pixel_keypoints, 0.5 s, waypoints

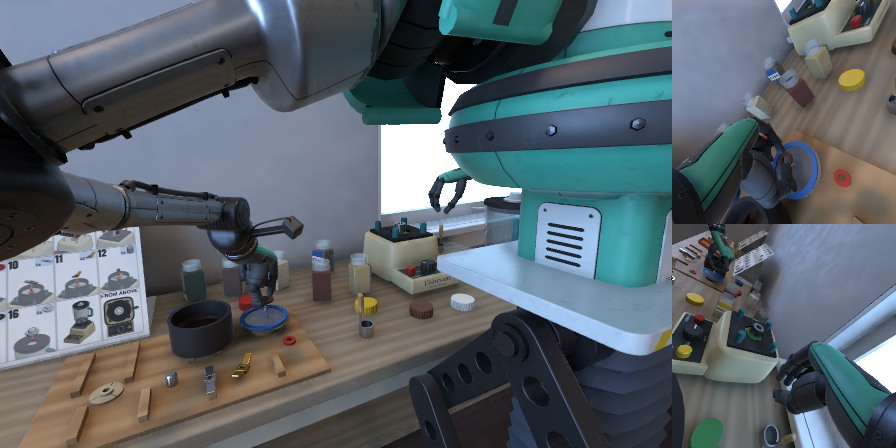R 311 -46 958, -23 94 25, -97 -24 0, 10, tips 15 35 124, 21 59 125, 4 60 125, -12 60 122, -27 62 109. L -133 148 627, 3 97 24, -13 24 -96, 8, tips 18 -30 107, 18 -62 108, 7 -45 64, -10 -42 58, -22 -41 52. Base. Camera 343, -3 -97 -24

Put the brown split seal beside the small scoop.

R618415500611478500599472500t500500500i500500500m500500500r500500500l500500500 L471529512472621518475613505t500498498i501504498m500500500r500500500l500500500 B500500500
